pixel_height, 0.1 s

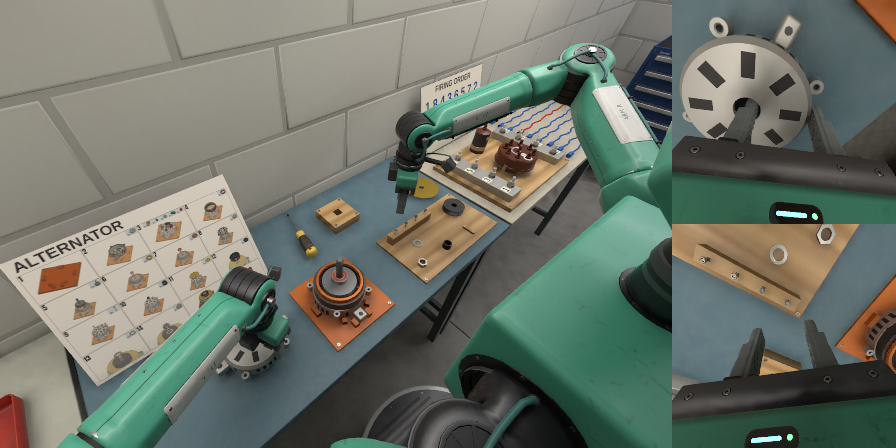R 180 554 632, 0 100 -1, -20 -1 -98, 46. L -143 658 285, 0 100 0, 90 0 -43, 55. Base. Camera 700, 1 71 70, 100 -1 0

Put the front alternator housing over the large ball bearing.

R400202146 L276343042501461501490 B500500500
